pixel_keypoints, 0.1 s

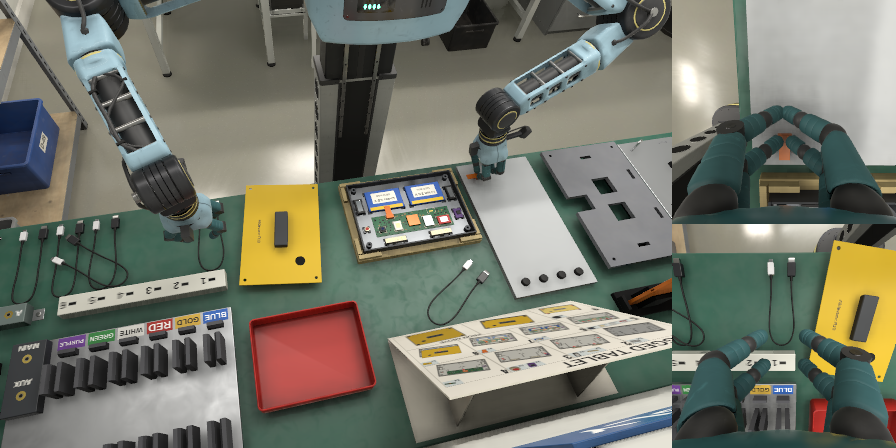R -267 7 786, -10 29 95, 98 -16 15, 31, tips 19 -24 131, 19 24 131, -19 24 131, -19 -24 131. L 381 -137 1030, 21 45 87, 21 84 -49, 0, tips 18 4 131, 19 -7 131, -19 -8 129, -19 10 129. Base. Camera 1631, 5 -51 -86

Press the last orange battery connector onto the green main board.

R347474500t500500500i500500500m500500500r500500500 L654371493650421494647412494t500493497i500512494m500507497r500492498
